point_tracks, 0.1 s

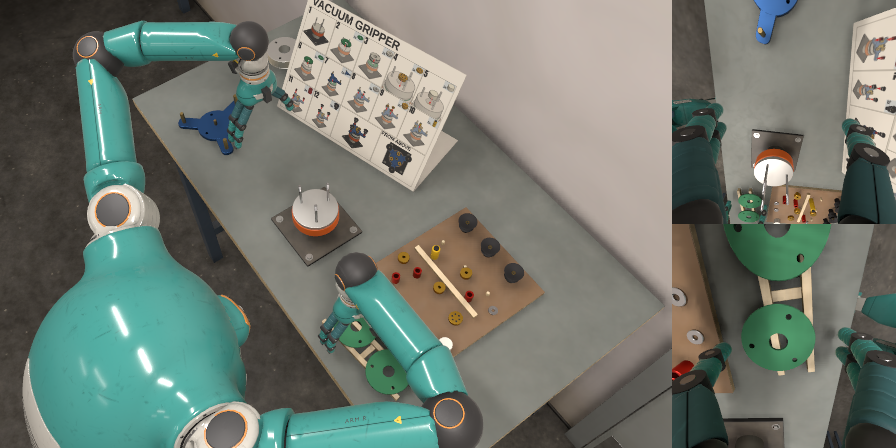R 36 204 1328, 1 51 86, -80 52 -30, 118, tips 0 -69 145, 12 67 147, -12 67 147. L -160 -221 1424, 1 51 86, 77 -56 32, 126, tips 0 75 145, 12 -74 147, -12 -74 147. Base. Camera 1284, 0 -51 -86
0: (354.0, 299.4, 1.225)
1: (379.5, 304.5, 1.349)
2: (325.5, 343.3, 1.307)
3: (0.000, -0.069, 0.145)
4: (0.012, 0.067, 0.147)
5: (-0.012, 0.067, 0.147)
10: (255.2, 82.8, 1.321)
11: (288.0, 104.5, 1.448)
12: (234.0, 138.5, 1.401)
13: (0.000, 0.075, 0.145)
14: (0.012, -0.074, 0.147)
15: (-0.012, -0.074, 0.147)
base: (0.000, 0.000, 0.000)

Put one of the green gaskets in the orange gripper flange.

0: (353.9, 300.7, 1.230)
1: (379.4, 305.6, 1.354)
2: (325.6, 344.3, 1.312)
3: (0.000, -0.068, 0.146)
10: (255.2, 82.9, 1.321)
11: (288.0, 104.5, 1.448)
12: (234.0, 138.5, 1.401)
